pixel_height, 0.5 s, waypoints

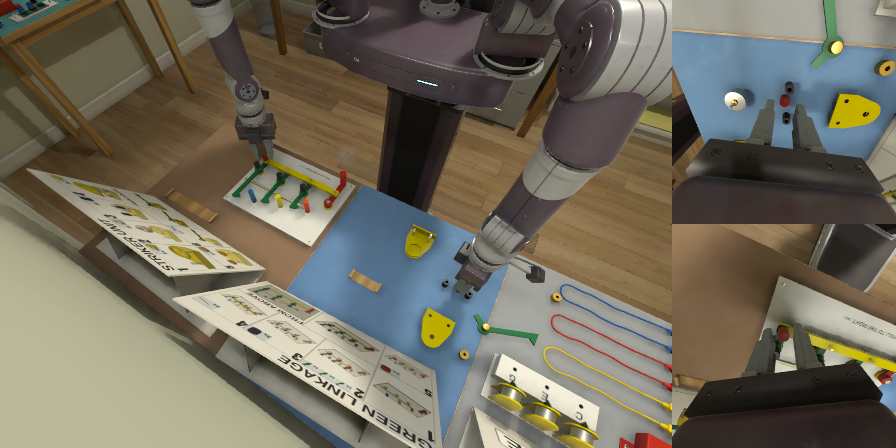R -226 669 666, 0 100 1, 100 0 -1, 28. L 266 677 271, 0 100 0, -62 0 -78, 28. Base. Camera 727, -2 85 53, 100 3 0

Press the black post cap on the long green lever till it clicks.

R257149085500500500500 L464280049500500500500 B500500500
